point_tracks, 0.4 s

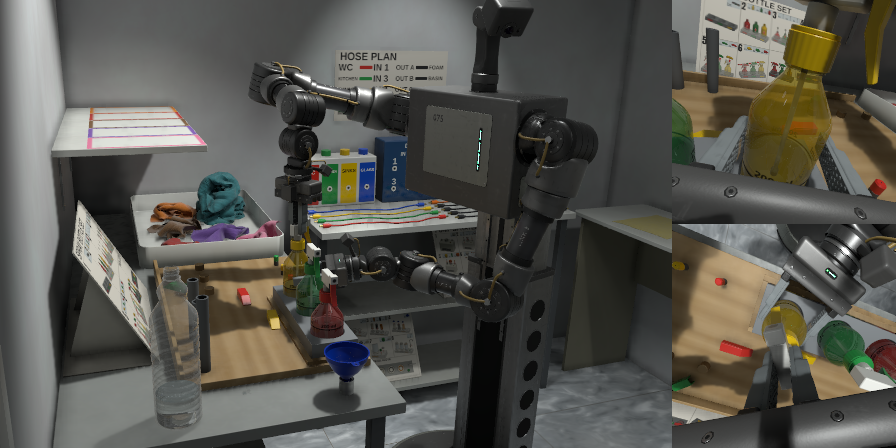R -92 9 1600, -2 96 29, 80 19 -57, 14. L -95 127 1635, -99 13 -3, -7 -29 96, 71. Base. Camera 695, 2 -96 -29
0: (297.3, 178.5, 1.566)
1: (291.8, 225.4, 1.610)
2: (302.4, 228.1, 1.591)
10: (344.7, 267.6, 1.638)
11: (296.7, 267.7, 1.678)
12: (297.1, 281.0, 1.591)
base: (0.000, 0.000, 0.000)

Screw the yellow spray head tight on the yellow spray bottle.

0: (297.1, 179.6, 1.567)
1: (293.7, 227.0, 1.607)
2: (300.1, 228.6, 1.596)
10: (344.6, 267.8, 1.638)
11: (296.4, 268.1, 1.676)
12: (296.9, 280.7, 1.593)
